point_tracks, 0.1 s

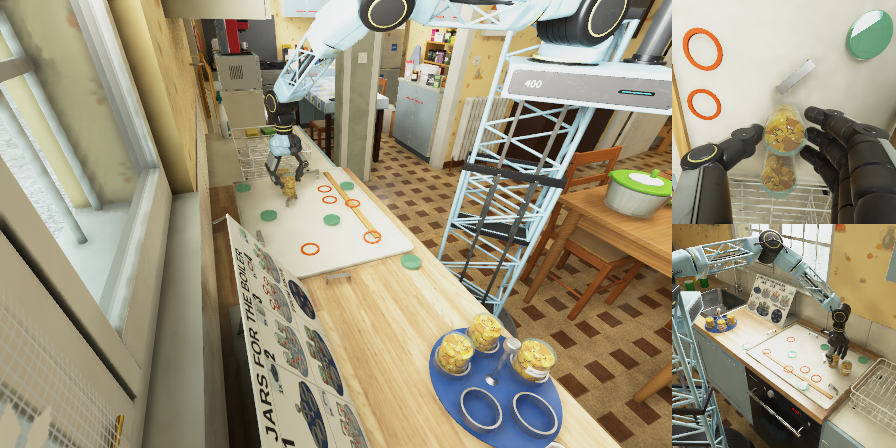R -182 -175 1142, -2 82 58, -91 22 -34, 53, tips 0 -38 176, 30 35 177, 0 38 179, -30 35 177. Camera 589, 2 -82 -57
0: (284.6, 146.6, 1.073)
1: (296.3, 175.4, 1.154)
2: (277.7, 178.6, 1.129)
3: (0.000, -0.038, 0.176)
4: (0.030, 0.035, 0.177)
5: (0.000, 0.038, 0.179)
6: (-0.030, 0.035, 0.177)

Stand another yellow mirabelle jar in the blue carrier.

0: (284.4, 145.3, 1.070)
1: (294.2, 174.6, 1.149)
2: (279.5, 177.1, 1.129)
3: (0.000, -0.024, 0.173)
4: (0.030, 0.028, 0.176)
5: (0.000, 0.026, 0.177)
6: (-0.030, 0.028, 0.176)
